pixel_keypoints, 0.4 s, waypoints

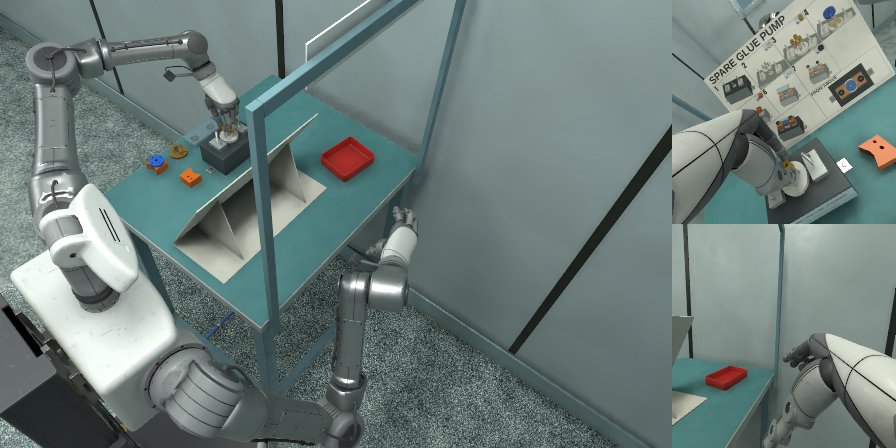R 114 18 1311, -24 -14 96, 64 -77 5, 104, tips 9 -10 133, 25 112 135, 7 113 135, -11 113 131. L -318 -279 1553, -5 59 80, -79 -52 34, 2, tips 16 -37 134, 18 -62 135, 7 -48 68, -11 -47 60. Base. Camera 1220, 5 -60 -80

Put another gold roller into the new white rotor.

R564522500t500500500i500500500r500500500 L384312511387359509390362511t500493498i500507498m500500500r500500500 B500500500
